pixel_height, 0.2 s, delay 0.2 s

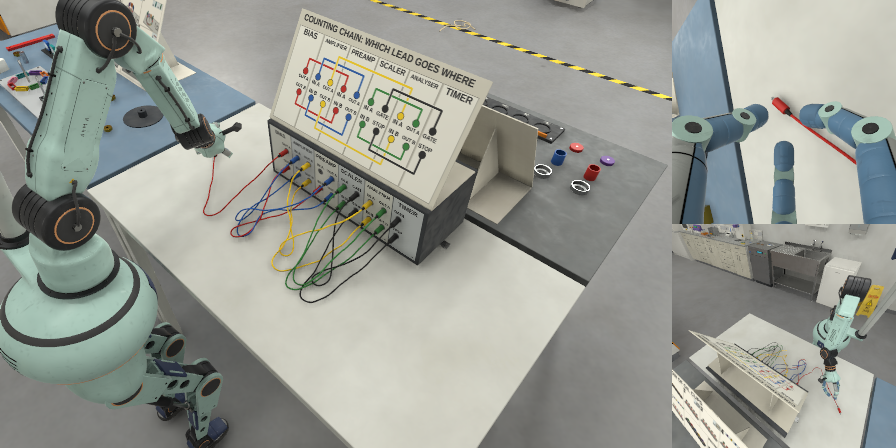R -357 834 1134, -2 69 72, -10 71 -69, 30, tips 0 -23 147, 20 11 147, -20 12 147. Base. Camera 925, 0 72 69, 100 0 0

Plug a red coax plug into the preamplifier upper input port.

R210152051518493490499t500500500i500500500m500501500 B500500500
